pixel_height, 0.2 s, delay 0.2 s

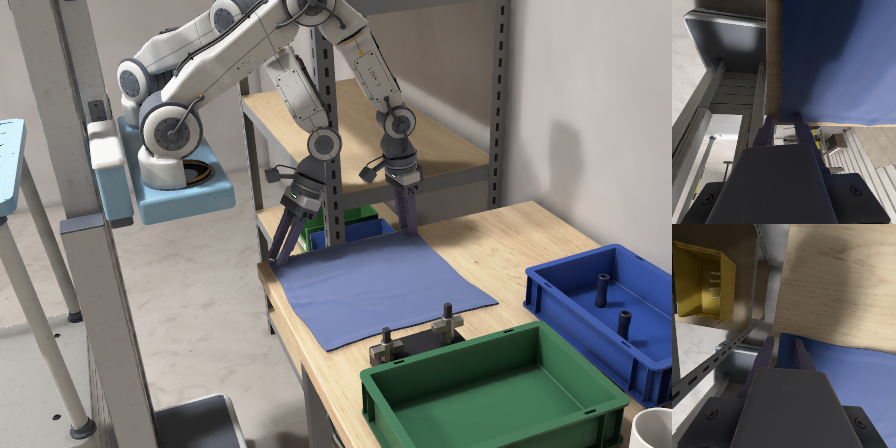R 111 683 1315, 9 100 4, 42 0 -91, 28. L -158 682 1213, -44 85 -27, 52 0 -85, 28. Camera 699, -3 45 89, 100 6 0

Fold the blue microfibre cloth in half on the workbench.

R407227012500501500472 L277258012500500500472
